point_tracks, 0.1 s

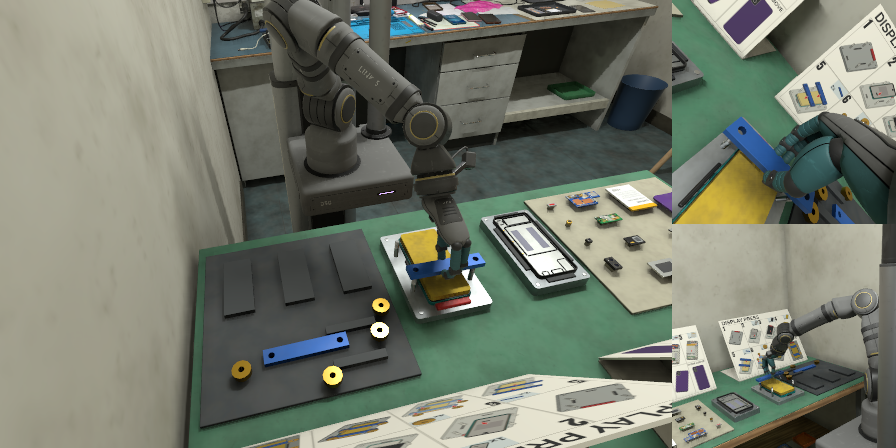R 178 62 628, 2 75 66, 23 64 -74, 19, tips 13 24 104, 18 55 105, 4 55 105. Base. Camera 1337, -4 -75 -66
0: (459.5, 203.1, 0.549)
1: (440.0, 253.3, 0.642)
2: (450.6, 270.4, 0.613)
3: (0.013, 0.024, 0.104)
4: (0.018, 0.055, 0.105)
5: (0.004, 0.055, 0.105)
base: (0.000, 0.000, 0.000)

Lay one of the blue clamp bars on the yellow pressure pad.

0: (458.6, 203.5, 0.552)
1: (441.3, 257.1, 0.639)
2: (448.0, 267.7, 0.621)
3: (0.015, 0.042, 0.099)
4: (0.017, 0.045, 0.102)
5: (0.003, 0.049, 0.103)
